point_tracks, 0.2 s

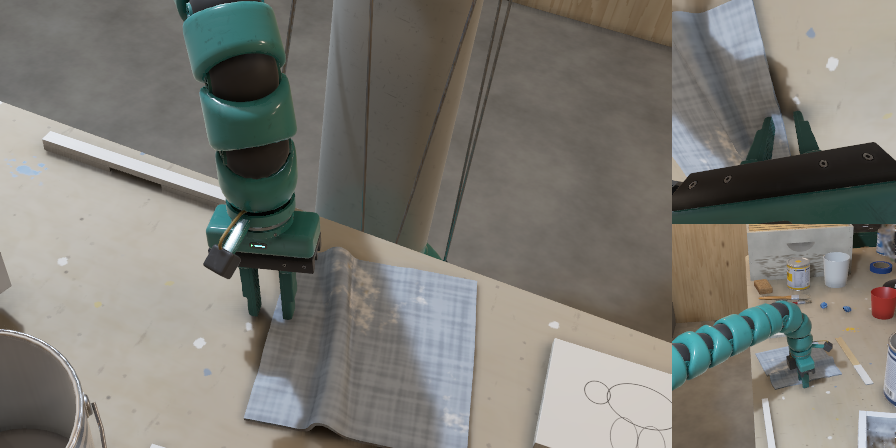R -72 90 922, 3 78 63, -99 -9 15, 28. Camera 745, 8 -69 -72
0: (261.8, 219.6, 0.846)
1: (291.4, 305.7, 0.918)
2: (249.8, 301.4, 0.925)

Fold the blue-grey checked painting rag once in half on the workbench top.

0: (261.9, 220.2, 0.846)
1: (279.3, 305.0, 0.920)
2: (261.9, 303.2, 0.923)
